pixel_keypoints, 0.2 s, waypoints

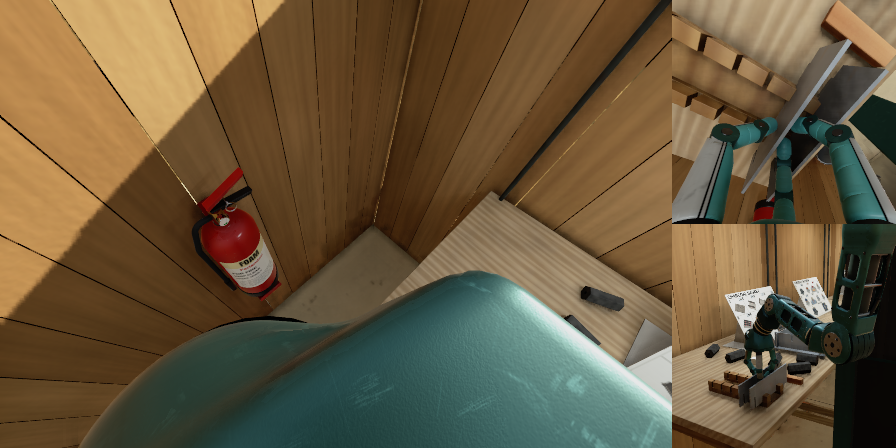R 314 303 725, 0 52 86, -73 59 -36, 19, tips 0 -18 152, 15 9 153, -16 9 152. Base. Camera 850, 0 -52 -86

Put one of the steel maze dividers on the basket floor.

R643664500626670498619683502t500504500i495497500m503499500 B500500500
